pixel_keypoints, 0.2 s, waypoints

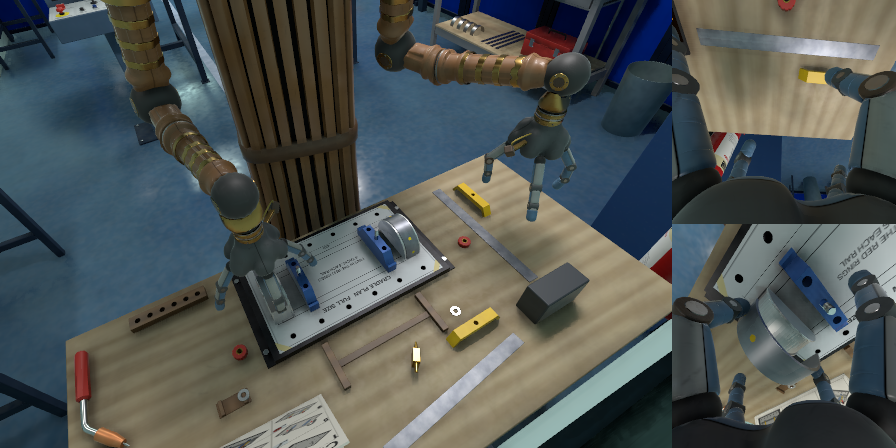R -159 136 848, 6 66 75, 47 64 -60, 127, tips 0 -74 179, 116 0 177, 0 73 179, -116 0 177. L 482 -114 941, 6 66 75, -98 -11 19, 150, tips 0 85 179, 146 0 158, 0 -85 179, -146 0 158. Base. Camera 813, -6 -66 -75

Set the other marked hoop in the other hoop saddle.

R423547521425561513445623525t500528495i500500500m500460491r500500500 L699376500647429501721438499t500500500i500500500m500500500r500500500 B500500500
